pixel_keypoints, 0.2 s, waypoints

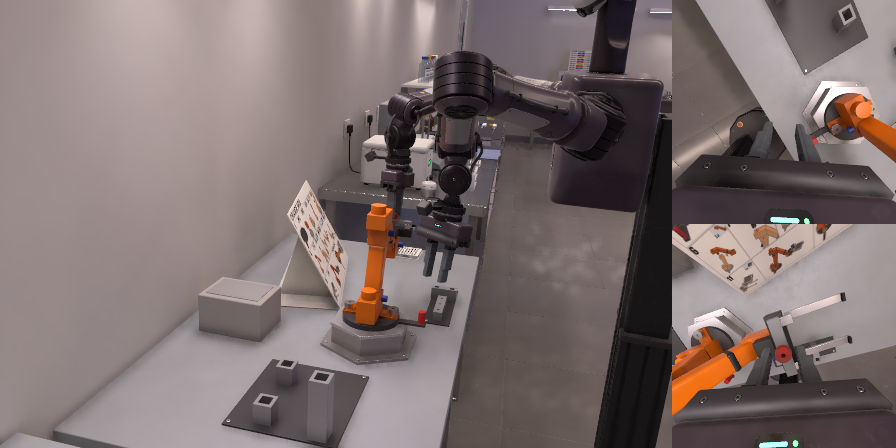R 160 -32 1713, -5 97 25, 49 -20 85, 35. L 213 107 1339, -17 97 18, -63 -25 74, 32. Base. Camera 1525, 4 -96 -29

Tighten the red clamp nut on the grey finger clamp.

R560417500553484502560479498 L609492500589567500606578500 B500500500
